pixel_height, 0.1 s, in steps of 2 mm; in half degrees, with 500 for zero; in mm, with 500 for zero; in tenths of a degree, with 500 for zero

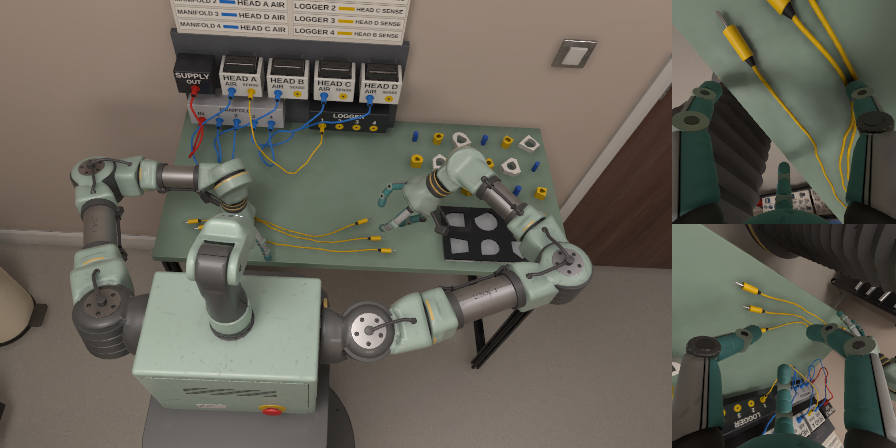R 177 1036 676, -54 84 1, -84 -54 1, 59, tips 0 -37 147, 33 18 147, -32 19 147. L -185 1152 668, 0 100 -8, 2 8 100, 142, tips 0 81 147, 70 -41 146, -71 -41 146. Base. Camera 2035, 4 85 53, 100 -5 0

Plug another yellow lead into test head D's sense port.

R389216499500500500501t500500500i500500500m500500500 L243233441499500500500t500502499i500500501m500500500 B500500500
